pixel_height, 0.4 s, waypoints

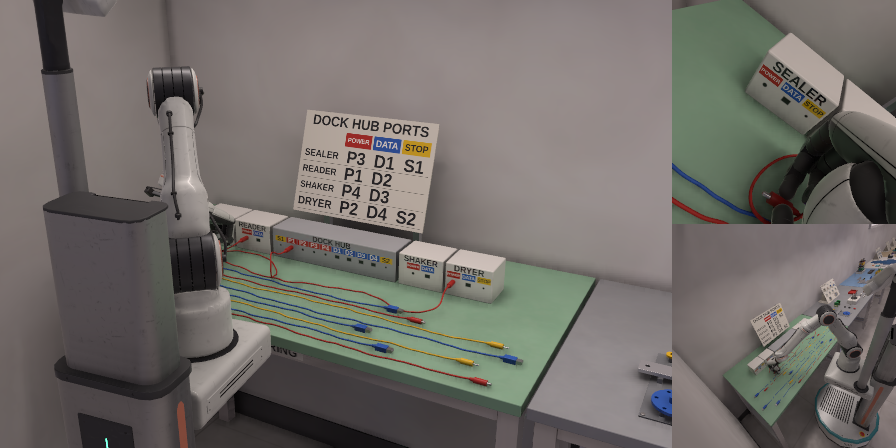R -372 815 1937, -4 100 -6, 49 7 87, 0, tips 24 51 154, 27 79 156, 9 62 101, -14 58 90, -30 56 81. Base. Camera 831, 0 35 94, 100 1 0

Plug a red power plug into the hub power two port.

R208233088503521502500t501503499i500498499m500500500r500500500l500500500 B500500500
